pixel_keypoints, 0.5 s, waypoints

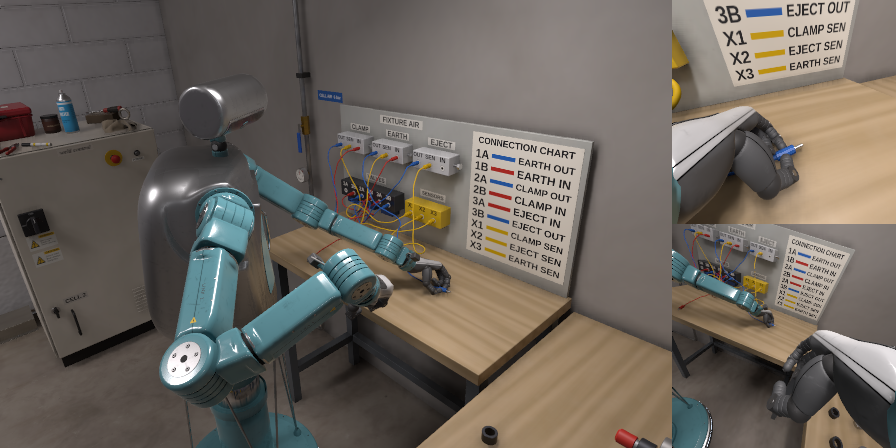R 57 180 958, -20 70 69, 79 -30 53, 9, tips 18 30 106, 18 65 108, 6 43 74. L 327 209 1422, 44 90 -6, -74 32 -60, 1, tips 18 -34 105, 19 -57 107, 6 -44 71. Base. Camera 790, -6 -91 -41

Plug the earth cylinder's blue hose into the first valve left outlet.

R542575500520634498533624502t500500500i499501500m500500500 L588548501605603503607600499t501493498i502508497m500500495
